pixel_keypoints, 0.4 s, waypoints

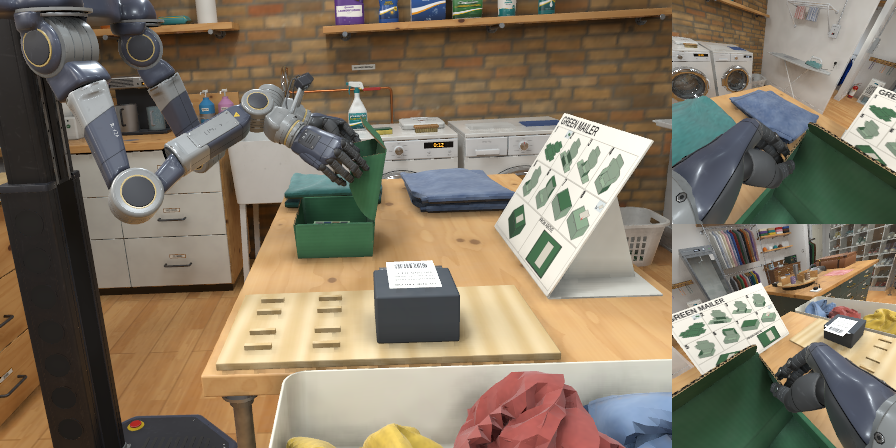R 44 -115 1223, 69 51 52, 49 20 -85, 0, tips 23 42 123, 24 60 128, 3 52 125, -12 46 120, -28 49 110. L 48 -179 1430, 67 71 -20, -54 28 -79, 0, tips 19 -42 123, 20 -61 126, 2 -55 127, -12 -45 120, -27 -49 110. Base. Camera 1283, -5 -96 -28

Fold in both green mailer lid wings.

R461383514499427515505427515t495522489i496475489m501494497r500500500l500501500 L471356500503405498506402494t500476488i500521492m502513494r500500500l500500500 B500500500
